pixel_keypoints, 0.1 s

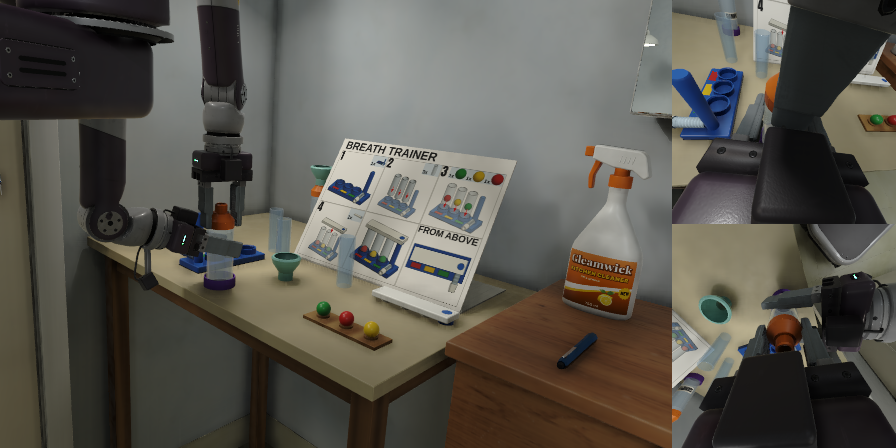R -207 -8 936, -7 97 23, -80 8 -59, 47. L -202 39 956, 72 21 66, 63 21 -75, 50. Base. Camera 344, 7 -97 -23

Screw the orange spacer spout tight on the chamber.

R387393500401490499370494502 L330510500399536504383524496 B500500500
